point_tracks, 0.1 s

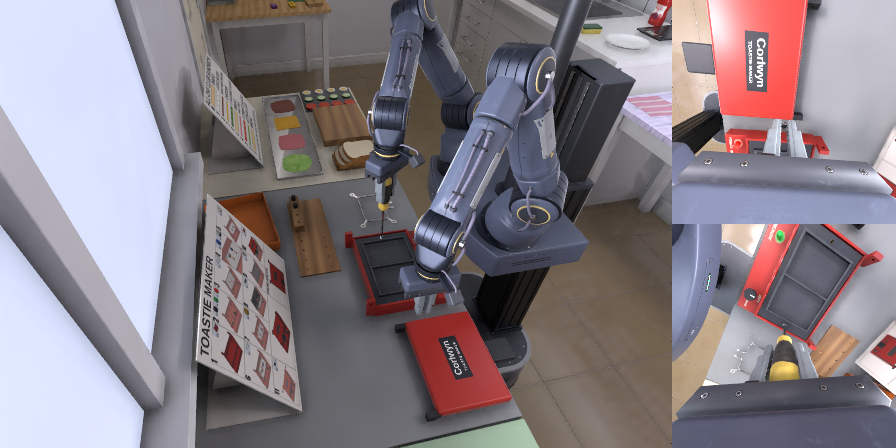R 125 -75 1060, 3 73 68, -69 50 -52, 29. L 187 179 898, 1 73 69, -98 14 -14, 8. Base. Camera 1691, -1 -73 -69
0: (387.1, 153.1, 0.979)
1: (390.4, 188.8, 1.073)
2: (378.0, 197.8, 1.048)
10: (430.0, 269.9, 0.816)
11: (415.6, 307.3, 0.896)
12: (428.1, 305.1, 0.900)
base: (0.000, 0.000, 0.000)

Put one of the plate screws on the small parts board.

0: (387.3, 153.1, 0.977)
1: (387.1, 191.2, 1.064)
2: (381.8, 194.9, 1.054)
10: (430.1, 269.8, 0.816)
11: (416.3, 307.1, 0.897)
12: (427.7, 305.1, 0.900)
